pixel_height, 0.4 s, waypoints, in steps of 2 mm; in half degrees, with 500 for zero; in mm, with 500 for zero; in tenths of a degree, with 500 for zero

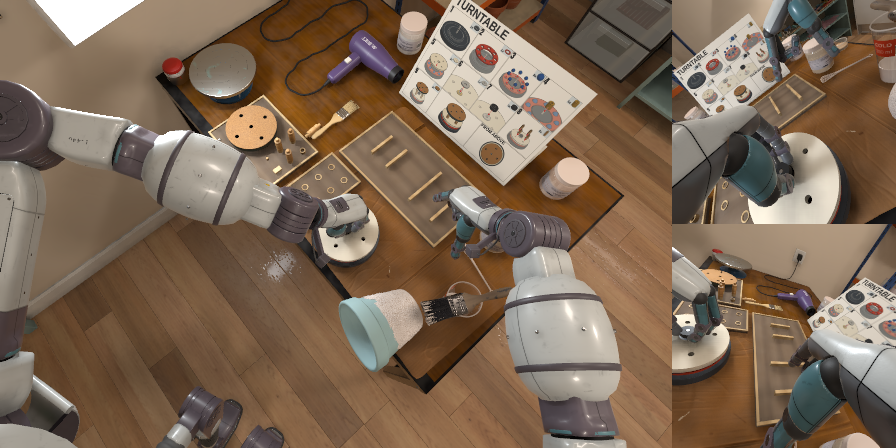R 251 828 297, -17 98 -4, -21 0 98, 85, tips 21 -14 152, 21 130 153, 9 54 93. L 15 866 302, 0 100 0, -82 0 -58, 14, tips 22 -42 152, 33 -75 153, 9 -77 153. Base. Camera 1695, -1 94 34, 100 1 0

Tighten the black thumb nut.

R445223434t500501501i500500500m500500499 L346226415500514499487t503474490i498512496m500511496 B500500500
